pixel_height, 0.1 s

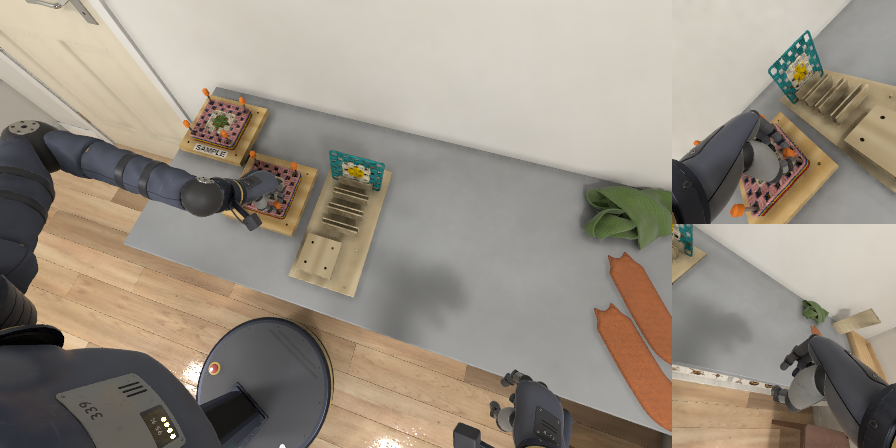R 252 596 -89, 0 100 0, 58 0 82, 15, tips 15 26 124, 15 68 126, 6 43 74, -10 40 66, -22 39 59. L -184 690 318, 8 100 -2, -59 3 -81, 3, tips 15 -33 124, 16 -59 124, 6 -44 73, -10 -41 65, -21 -39 58. Base. Camera 794, -5 93 35, 100 5 0

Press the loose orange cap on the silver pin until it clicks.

R501394197500500500501t500500500i500500500m500500500r500500500l500500500 L275202104500500500497t501484495i503515495m500500497r500500497l501500498 B500500500
